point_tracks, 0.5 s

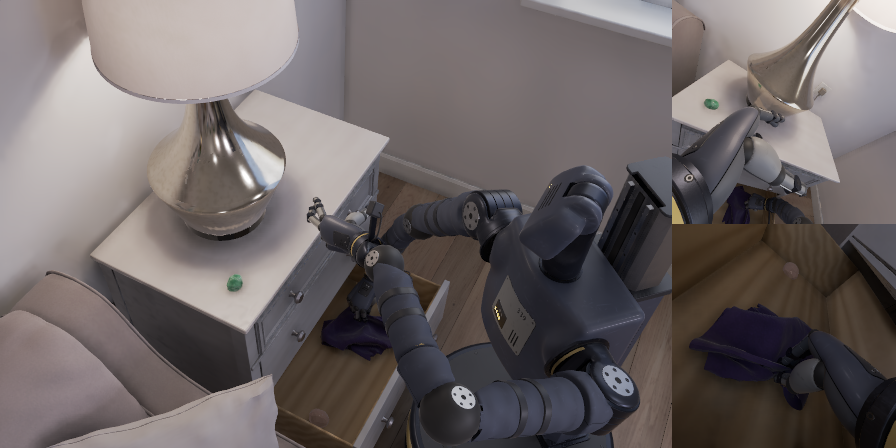R 87 291 2201, -3 68 73, -59 58 -57, 0, tips 15 38 125, 23 50 126, 7 50 126, -10 41 58, -21 40 53. L 16 -37 1468, 16 -48 86, 99 5 -16, 96, tips 15 12 123, 24 -106 124, 6 -106 125, -10 -40 66, -21 -39 59. Camera 2007, 1 -66 -75
0: (365.4, 293.0, 2.113)
1: (364.8, 314.5, 2.207)
2: (361.2, 318.7, 2.195)
3: (0.015, 0.038, 0.125)
4: (0.023, 0.050, 0.126)
5: (0.007, 0.050, 0.126)
6: (-0.010, 0.041, 0.058)
7: (-0.021, 0.040, 0.053)
10: (333.3, 233.8, 1.365)
11: (370.6, 206.5, 1.459)
12: (315.4, 204.1, 1.478)
13: (0.015, 0.012, 0.123)
14: (0.024, -0.106, 0.124)
15: (0.006, -0.106, 0.125)
16: (-0.010, -0.040, 0.066)
17: (-0.021, -0.039, 0.059)

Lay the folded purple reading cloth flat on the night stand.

0: (366.3, 292.1, 2.105)
1: (365.8, 313.7, 2.199)
2: (362.1, 317.9, 2.187)
3: (0.020, 0.074, 0.107)
4: (0.019, 0.032, 0.117)
5: (0.004, 0.032, 0.115)
6: (-0.010, 0.043, 0.056)
7: (-0.022, 0.042, 0.051)
10: (333.3, 233.9, 1.365)
11: (370.5, 206.6, 1.459)
12: (315.3, 204.2, 1.478)
13: (0.016, 0.012, 0.123)
14: (0.024, -0.106, 0.125)
15: (0.006, -0.107, 0.125)
